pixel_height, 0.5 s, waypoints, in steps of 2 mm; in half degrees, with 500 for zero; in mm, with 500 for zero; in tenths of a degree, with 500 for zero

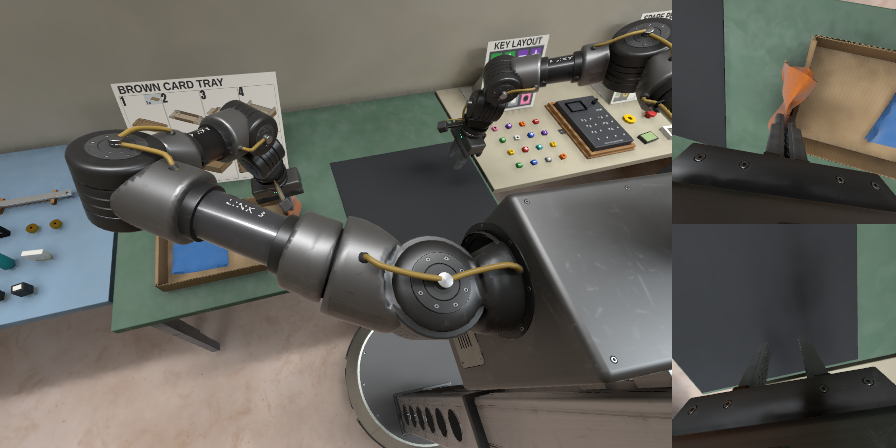R 402 745 646, 0 100 0, -21 0 98, 40. L -94 701 435, 17 98 4, -96 17 -21, 3. Base. Camera 1606, 4 88 48, 100 -4 0

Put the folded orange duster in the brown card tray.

R454159430500500500500 L254221427505500482499 B500500500
